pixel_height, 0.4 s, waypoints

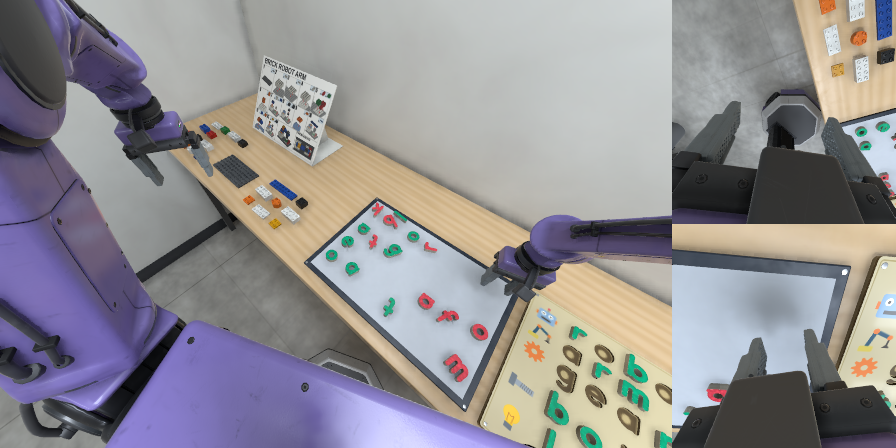R 406 546 209, 1 100 -1, 88 -1 -47, 45. L -337 335 381, 0 100 0, 96 0 29, 94. Base. Camera 603, 0 81 59, 100 0 0

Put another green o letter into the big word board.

R435240054501519501500 L182172268500500500500 B500500500
